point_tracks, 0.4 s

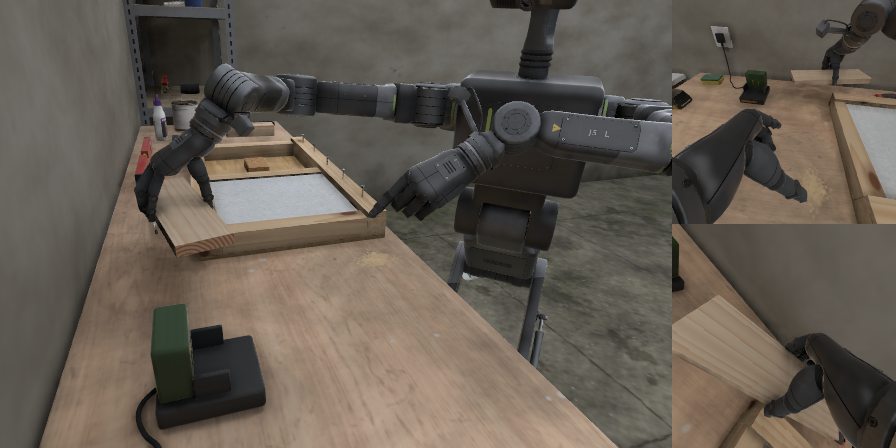R -275 -28 767, -9 87 49, -85 19 -49, 84, tips 14 -2 125, 22 97 126, 4 97 126, -12 98 122, -28 93 108. L 105 -33 753, -47 52 71, 72 -24 65, 72, tips 15 12 123, 15 -105 124, 6 -44 74, -10 -40 67, -21 -39 60. Camera 426, 3 -91 -41
0: (173.6, 142.2, 0.708)
1: (208.9, 202.3, 0.793)
2: (148.4, 212.2, 0.742)
3: (0.014, -0.002, 0.125)
4: (0.022, 0.097, 0.126)
5: (0.004, 0.097, 0.126)
6: (-0.012, 0.098, 0.122)
7: (-0.028, 0.093, 0.108)
10: (439.6, 160.8, 0.667)
11: (411.6, 198.6, 0.782)
12: (378.2, 209.8, 0.723)
13: (0.015, 0.012, 0.123)
14: (0.015, -0.105, 0.124)
15: (0.006, -0.044, 0.074)
16: (-0.010, -0.040, 0.067)
17: (-0.021, -0.039, 0.060)

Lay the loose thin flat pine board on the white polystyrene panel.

0: (203.9, 132.3, 0.766)
1: (225.7, 188.4, 0.853)
2: (185.0, 199.9, 0.791)
3: (0.014, 0.043, 0.121)
4: (0.021, 0.068, 0.126)
5: (0.005, 0.083, 0.125)
6: (-0.012, 0.089, 0.122)
7: (-0.028, 0.095, 0.108)
10: (439.8, 161.1, 0.667)
11: (411.6, 198.9, 0.782)
12: (378.4, 210.1, 0.723)
13: (0.015, 0.012, 0.124)
17: (-0.021, -0.040, 0.060)
